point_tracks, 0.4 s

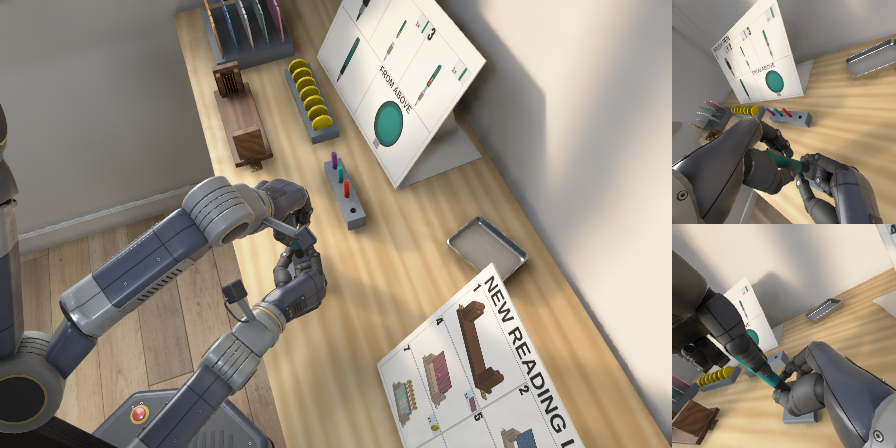R -64 46 946, -11 -60 80, 99 -15 3, 3, tips 15 34 124, 16 59 126, 6 45 63, -10 43 56, -22 42 51. L -68 14 903, 6 54 84, -43 77 -46, 14, tips 17 -32 124, 24 -57 124, 5 -64 126, -10 -43 56, -22 -42 51. Base. Camera 1666, -6 -54 -84
0: (302.1, 299.8, 0.851)
1: (290.6, 251.1, 0.946)
2: (304.2, 249.0, 0.947)
3: (0.015, 0.034, 0.124)
4: (0.016, 0.059, 0.126)
5: (0.006, 0.045, 0.063)
6: (-0.010, 0.043, 0.056)
7: (-0.022, 0.042, 0.051)
10: (282.6, 187.6, 0.802)
11: (288.0, 239.5, 0.895)
12: (297.7, 223.3, 0.911)
13: (0.017, -0.032, 0.124)
14: (0.024, -0.057, 0.124)
15: (0.005, -0.064, 0.126)
16: (-0.010, -0.043, 0.056)
17: (-0.022, -0.042, 0.051)
base: (0.000, 0.000, 0.000)

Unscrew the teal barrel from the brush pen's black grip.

0: (302.7, 300.7, 0.849)
1: (292.3, 251.7, 0.945)
2: (304.0, 249.9, 0.945)
3: (0.020, 0.062, 0.112)
4: (0.021, 0.032, 0.112)
6: (-0.010, 0.043, 0.055)
7: (-0.021, 0.041, 0.051)
10: (282.8, 187.2, 0.803)
11: (277.9, 236.2, 0.900)
12: (307.9, 225.5, 0.908)
13: (0.014, -0.023, 0.124)
14: (0.024, -0.071, 0.125)
15: (0.006, -0.069, 0.126)
16: (-0.010, -0.041, 0.063)
17: (-0.021, -0.040, 0.057)
